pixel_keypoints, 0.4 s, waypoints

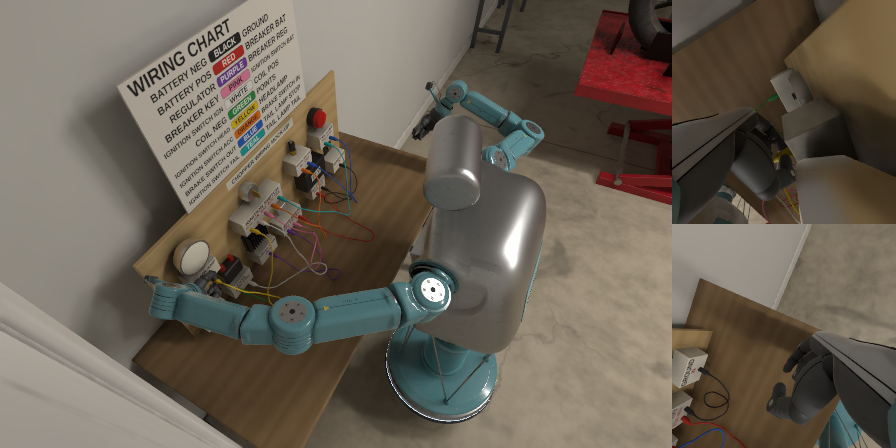R 290 -329 1470, -75 66 6, 22 16 96, 10, tips 17 29 107, 18 65 108, 7 43 74. L -323 149 1056, 26 -53 81, -4 -84 -54, 0, tips 16 -36 106, 19 -56 108, 6 -45 63. Base. Camera 1927, -6 -62 -78

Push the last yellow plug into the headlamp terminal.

R599338500575366497575373504t501499500i500500500m500500499 L354624504378573504379582504t505480487i503520486m500500500 B500500500
